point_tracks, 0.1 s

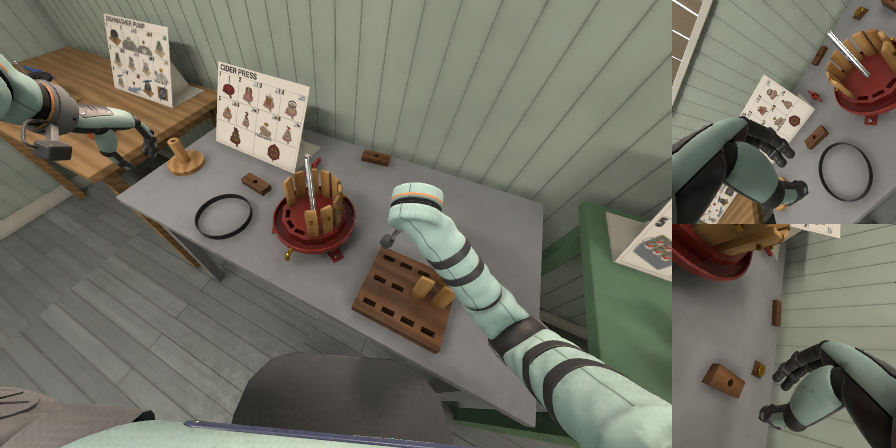R 197 -28 565, 58 38 72, -19 -80 57, 28, tips 13 19 105, 21 59 106, 5 59 106. L -353 -118 433, -18 51 84, -44 72 -53, 27, tips 13 -20 104, 20 -59 105, 5 -59 105. Base. Camera 644, 0 -59 -81
0: (399.6, 185.9, 0.478)
1: (423.6, 219.2, 0.551)
2: (415.7, 203.3, 0.578)
3: (0.013, 0.019, 0.105)
4: (0.021, 0.059, 0.106)
5: (0.005, 0.059, 0.106)
10: (93.1, 92.1, 0.332)
11: (125.6, 164.6, 0.421)
12: (148.3, 149.4, 0.446)
13: (0.013, -0.020, 0.104)
14: (0.020, -0.059, 0.105)
15: (0.005, -0.059, 0.105)
base: (0.000, 0.000, 0.000)

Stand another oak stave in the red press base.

0: (414.0, 187.3, 0.480)
1: (436.4, 221.7, 0.551)
2: (428.5, 205.7, 0.579)
10: (93.2, 92.2, 0.332)
11: (125.6, 164.6, 0.421)
12: (148.3, 149.6, 0.445)
